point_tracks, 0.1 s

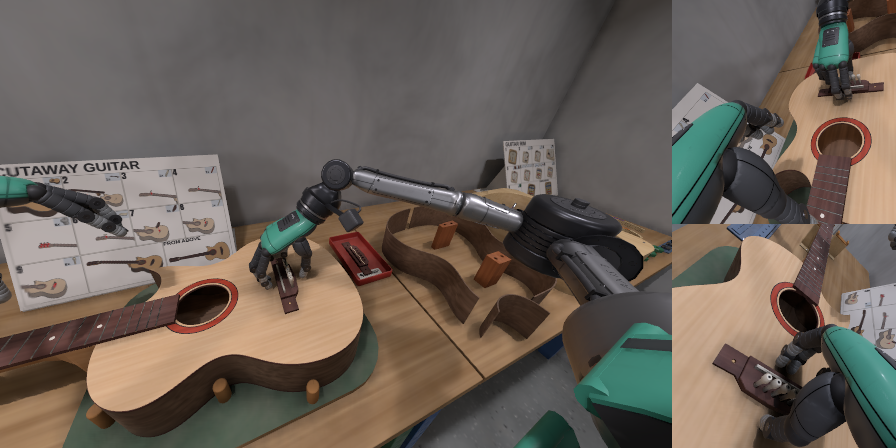R -101 103 442, -7 84 54, -93 14 -34, 54, tips 15 11 124, 24 79 125, 7 80 126, -10 39 63, -22 40 58. L -340 41 280, 21 79 58, -51 60 -62, 96, tips 15 12 123, 21 -106 124, 4 -106 125, -13 -107 122, -28 -104 102. Base. Camera 1307, 6 -84 -53
0: (280.3, 224.5, 0.378)
1: (302.1, 271.3, 0.455)
2: (264.5, 279.4, 0.430)
3: (0.015, 0.011, 0.124)
4: (0.024, 0.079, 0.125)
5: (0.007, 0.080, 0.126)
6: (-0.010, 0.039, 0.063)
7: (-0.022, 0.040, 0.058)
10: (-54.1, 166.2, 0.210)
11: (-4.2, 292.5, 0.244)
12: (115.0, 227.6, 0.316)
13: (0.015, 0.012, 0.123)
14: (0.021, -0.106, 0.124)
15: (0.004, -0.106, 0.125)
16: (-0.013, -0.107, 0.122)
17: (-0.028, -0.104, 0.102)
base: (0.000, 0.000, 0.000)

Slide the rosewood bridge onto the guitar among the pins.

0: (279.8, 216.8, 0.370)
1: (302.0, 265.8, 0.447)
2: (263.6, 273.6, 0.422)
3: (0.015, 0.012, 0.124)
6: (-0.010, 0.039, 0.064)
10: (-53.9, 166.2, 0.210)
11: (-4.1, 292.4, 0.244)
12: (115.1, 227.6, 0.316)
